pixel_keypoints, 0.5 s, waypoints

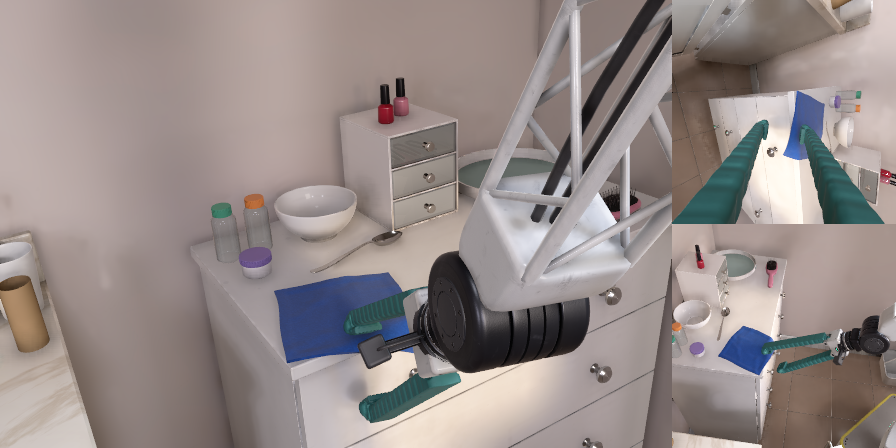R 47 186 866, -19 31 93, -19 -94 27, 83. Camera 1342, -8 -90 -42

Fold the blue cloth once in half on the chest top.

R556655496535705504527651487
